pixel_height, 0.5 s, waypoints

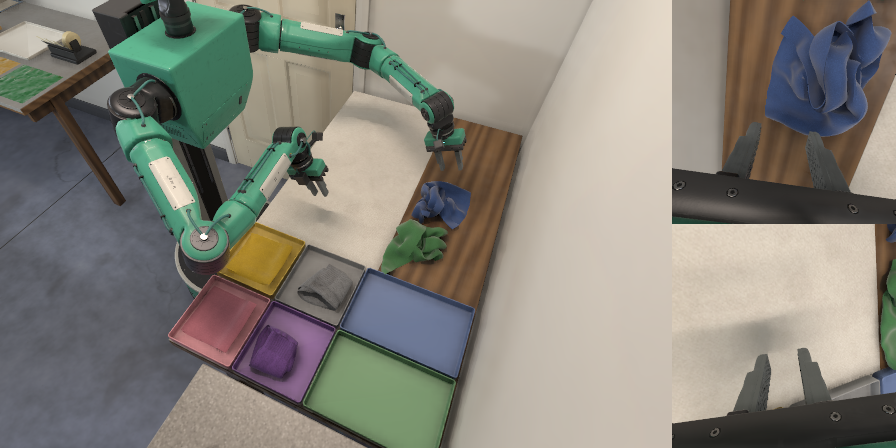R -49 893 822, 36 93 -3, 85 -34 -39, 28. L 362 869 908, 37 91 -18, -83 41 39, 46. Base. Camera 1013, 0 79 61, 100 0 0

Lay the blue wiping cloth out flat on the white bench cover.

R319191120500500500500 L431191127509500518502 B500500500
